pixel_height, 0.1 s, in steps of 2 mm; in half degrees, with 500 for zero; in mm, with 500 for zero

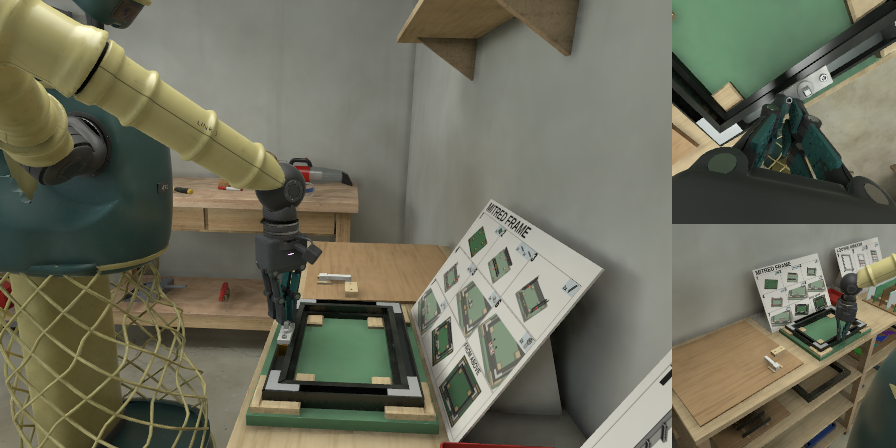R -91 360 742, 1 100 0, -79 0 -61, 8. Camera 1294, 1 25 97, 100 -3 0

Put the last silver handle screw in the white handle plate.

R281309467500500500493
